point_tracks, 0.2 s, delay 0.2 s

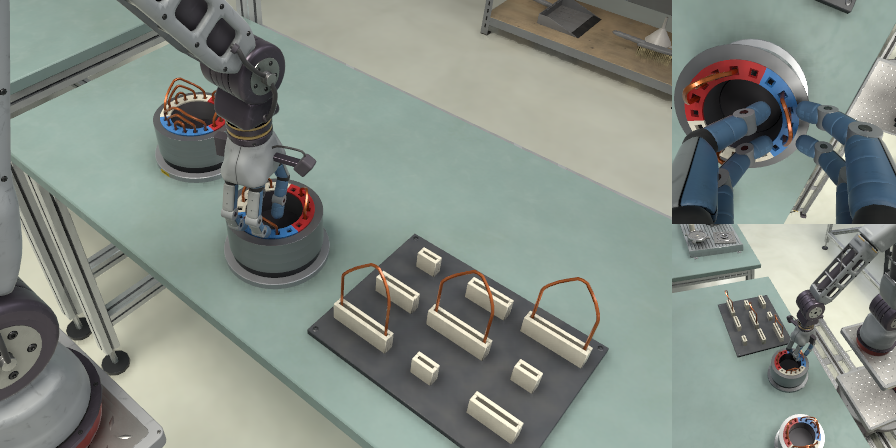R -112 -12 961, 0 71 71, -37 66 -66, 22, tips 19 -20 146, 18 19 146, -18 19 146, -18 -20 146. Base. Camera 1636, 1 -71 -71
0: (251.2, 150.4, 0.876)
1: (264.7, 205.7, 0.975)
2: (251.6, 224.6, 0.947)
3: (0.019, -0.020, 0.146)
4: (0.018, 0.019, 0.146)
5: (-0.018, 0.019, 0.146)
6: (-0.018, -0.020, 0.146)
base: (0.000, 0.000, 0.000)

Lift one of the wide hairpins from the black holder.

0: (250.8, 146.2, 0.871)
1: (264.8, 201.7, 0.971)
2: (250.8, 221.7, 0.942)
4: (0.018, 0.020, 0.146)
5: (-0.018, 0.020, 0.146)
